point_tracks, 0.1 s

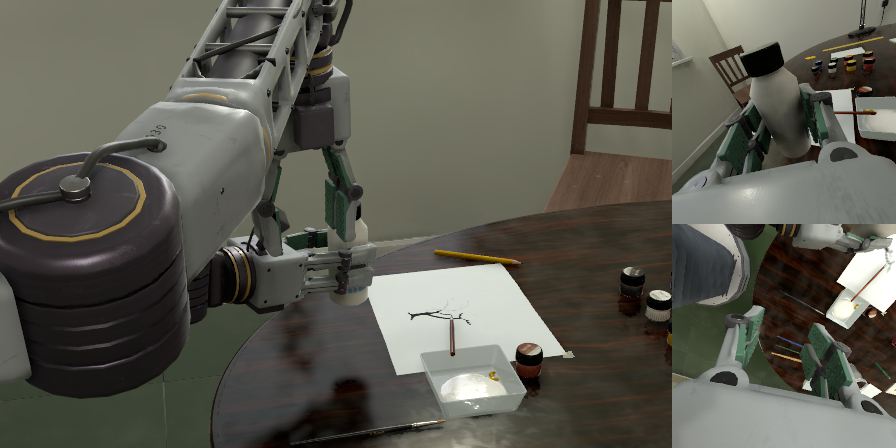R -30 -1 964, 3 90 44, 93 -19 32, 60. L 13 40 1230, 81 -10 58, 58 34 -74, 46. Camera 695, -2 -90 -44
0: (297.5, 102.0, 0.911)
1: (263.1, 230.1, 0.952)
2: (342.2, 214.4, 0.977)
10: (261.3, 269.1, 1.160)
11: (361.9, 266.3, 1.205)
12: (329.9, 246.2, 1.254)

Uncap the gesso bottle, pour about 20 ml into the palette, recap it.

0: (283.9, 104.3, 0.881)
1: (248.0, 236.4, 0.921)
2: (330.2, 220.7, 0.946)
10: (265.3, 246.2, 1.218)
11: (360.3, 244.8, 1.262)
12: (335.9, 228.7, 1.305)
